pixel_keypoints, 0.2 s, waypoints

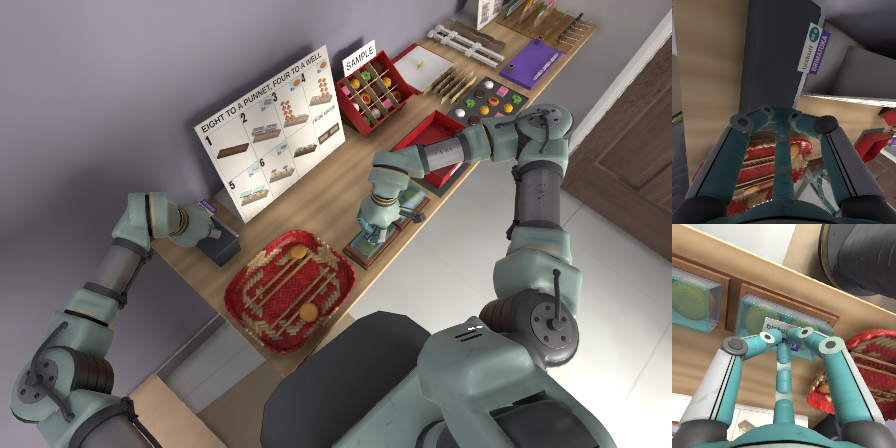R 98 19 950, -4 53 85, -77 52 -36, 8, tips 0 -12 147, 11 6 147, -10 6 147. L -298 13 887, 12 12 99, -14 -98 13, 0, tips 0 5 147, 6 -2 146, -3 -4 147. Base. Camera 873, 5 -53 -85

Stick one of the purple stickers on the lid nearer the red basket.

R543473507539509505533516508t500500500i499500500m500500500 L348498500373488503375525497t500472480i469516472m531520470 B500500500
